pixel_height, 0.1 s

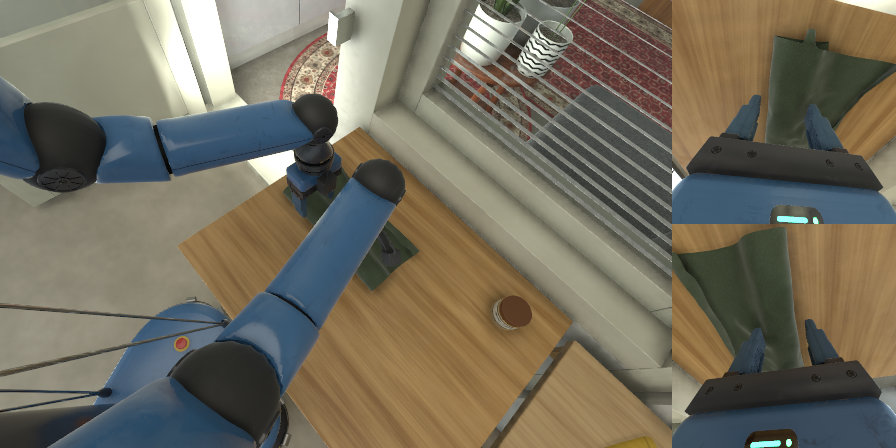R 85 622 270, -6 100 6, -75 0 -66, 57. L 15 623 355, 5 100 -7, 75 1 66, 63. Base. Camera 679, 9 90 43, 100 -9 0

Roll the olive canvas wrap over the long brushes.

R347238051500500500503 L314201051
